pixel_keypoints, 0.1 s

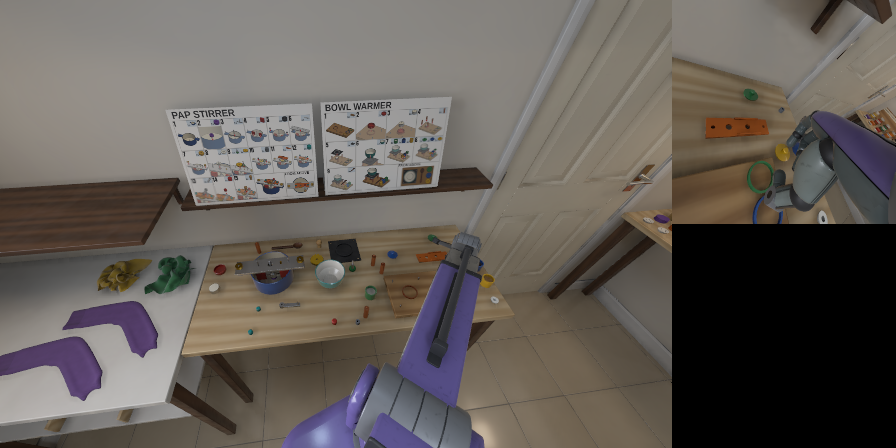R 451 142 993, -1 73 69, 60 -54 58, 19, tips 17 21 105, 17 74 105, 6 37 87, -8 31 79, -18 32 71. Base. Camera 893, 0 -73 -69

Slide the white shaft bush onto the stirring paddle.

R641532479628567484630560478t501500500i500500500m500500500r500500499l500500500 B500500500
